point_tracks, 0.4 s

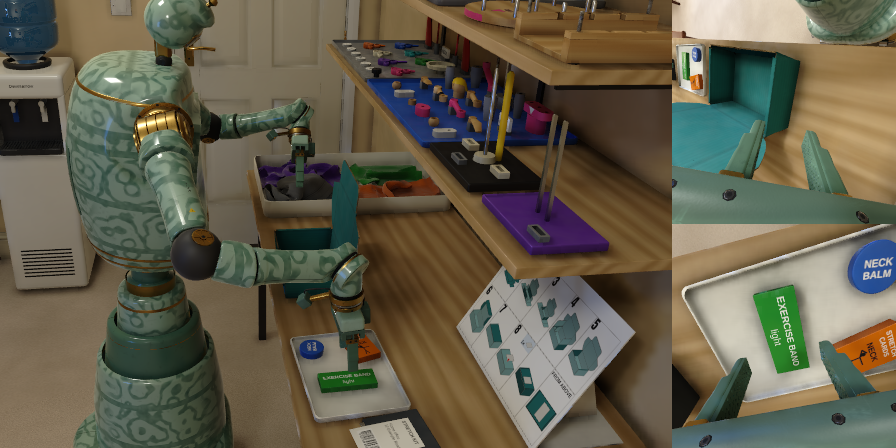R 26 267 1443, 4 89 45, -20 -43 88, 72. L -105 -126 2033, 3 97 -24, -10 24 96, 40. Base. Camera 1689, 4 -90 -43
0: (345.8, 303.6, 1.389)
1: (352.5, 366.1, 1.403)
2: (342.9, 339.6, 1.484)
10: (298.4, 140.8, 2.062)
11: (298.5, 182.7, 2.062)
12: (299.4, 176.5, 2.004)
base: (0.000, 0.000, 0.000)

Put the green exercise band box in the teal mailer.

0: (344.0, 323.2, 1.410)
1: (350.6, 384.6, 1.423)
2: (341.3, 357.4, 1.504)
10: (298.5, 140.9, 2.062)
11: (298.5, 182.8, 2.062)
12: (299.4, 176.6, 2.004)
